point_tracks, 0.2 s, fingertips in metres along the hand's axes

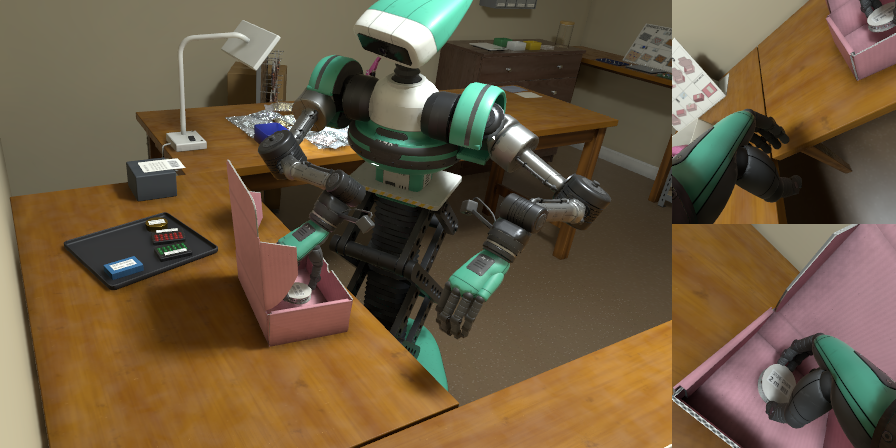R -77 129 1151, -8 88 46, -84 19 -50, 49, tips 15 14 124, 24 78 125, 6 78 125, -11 42 56, -22 42 51. L 220 172 1039, -7 89 46, 79 -23 57, 47, tips 15 -16 125, 21 -78 126, 4 -78 125, -13 -78 122, -27 -80 109. Base. Camera 1525, 8 -89 -46
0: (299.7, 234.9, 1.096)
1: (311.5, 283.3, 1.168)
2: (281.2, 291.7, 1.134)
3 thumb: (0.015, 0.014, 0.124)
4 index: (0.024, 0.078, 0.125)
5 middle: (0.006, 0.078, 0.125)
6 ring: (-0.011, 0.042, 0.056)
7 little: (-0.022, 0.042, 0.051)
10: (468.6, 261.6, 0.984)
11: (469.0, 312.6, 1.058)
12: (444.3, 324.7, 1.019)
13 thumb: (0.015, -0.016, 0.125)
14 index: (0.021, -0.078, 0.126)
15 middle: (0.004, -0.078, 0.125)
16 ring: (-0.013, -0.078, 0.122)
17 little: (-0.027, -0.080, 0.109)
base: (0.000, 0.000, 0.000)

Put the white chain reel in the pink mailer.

0: (296.2, 247.2, 1.108)
1: (305.1, 295.6, 1.176)
2: (281.4, 302.4, 1.148)
3 thumb: (0.016, 0.031, 0.122)
4 index: (0.023, 0.069, 0.124)
5 middle: (0.006, 0.070, 0.123)
10: (468.3, 261.5, 0.984)
11: (468.7, 312.4, 1.058)
12: (443.9, 324.6, 1.020)
13 thumb: (0.015, -0.016, 0.124)
16 ring: (-0.012, -0.079, 0.121)
